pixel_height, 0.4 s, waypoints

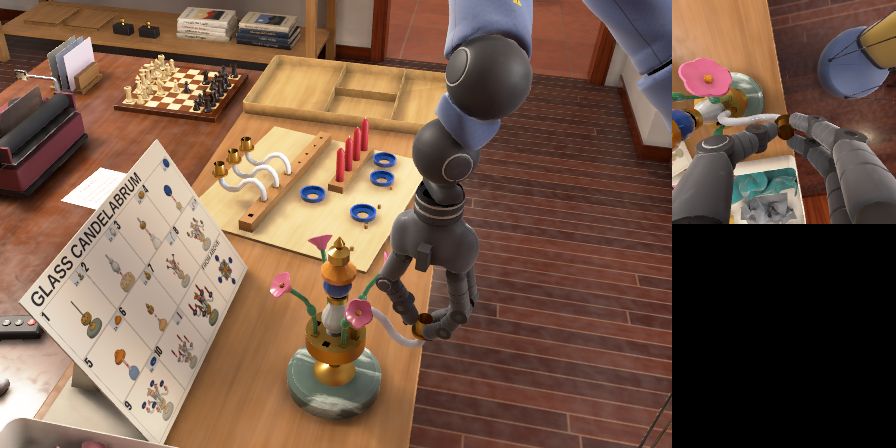R 139 656 679, 1 100 2, 90 0 -43, 12, tips 0 -19 176, 15 16 178, -15 15 177. Base. Camera 861, 2 59 80, 100 -3 0

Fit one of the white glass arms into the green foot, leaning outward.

R423317202499500499488t500511495i500489496m500491497 B500500500
